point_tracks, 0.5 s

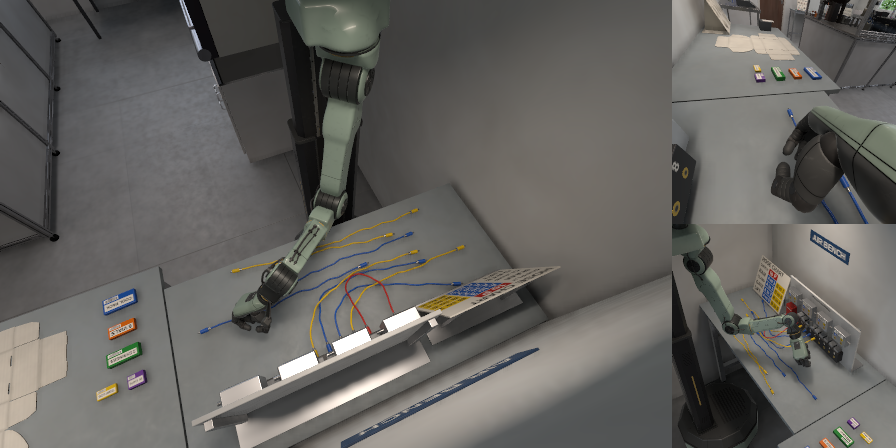R -254 332 993, 6 81 58, -96 -11 25, 5, tips 22 39 128, 24 74 131, 8 52 89, -13 48 79. Base. Camera 1968, -1 -48 -87
0: (245.2, 303.7, 0.923)
1: (257.6, 329.8, 0.990)
2: (250.3, 328.3, 0.996)
3: (0.022, 0.039, 0.128)
4: (0.024, 0.074, 0.131)
5: (0.008, 0.052, 0.089)
6: (-0.013, 0.048, 0.079)
base: (0.000, 0.000, 0.000)

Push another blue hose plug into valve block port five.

0: (222.2, 304.4, 0.929)
1: (228.3, 330.0, 0.999)
2: (222.8, 325.7, 1.008)
3: (0.021, 0.039, 0.128)
4: (0.023, 0.074, 0.131)
5: (0.007, 0.053, 0.090)
